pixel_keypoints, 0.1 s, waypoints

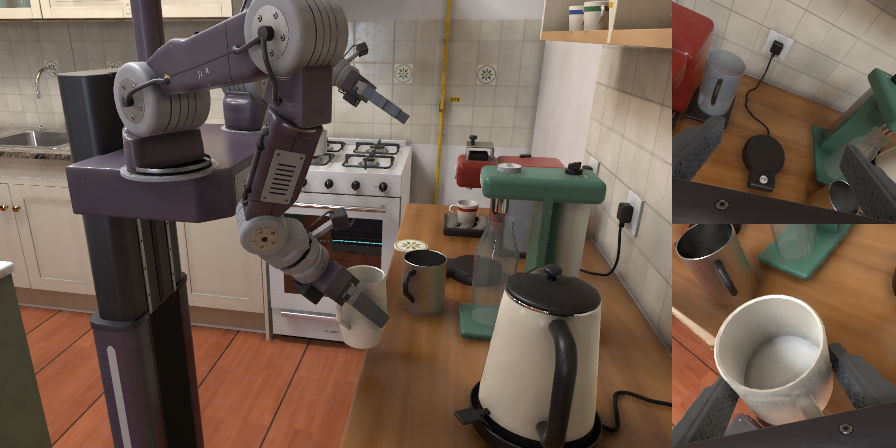R 45 138 875, 56 53 64, 57 31 -76, 83. L 149 -259 1237, 78 60 -18, -28 8 -96, 110. Camera 535, 0 -94 -34

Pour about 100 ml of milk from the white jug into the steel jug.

R490550554509580548542615567 L522294500557330500566340500
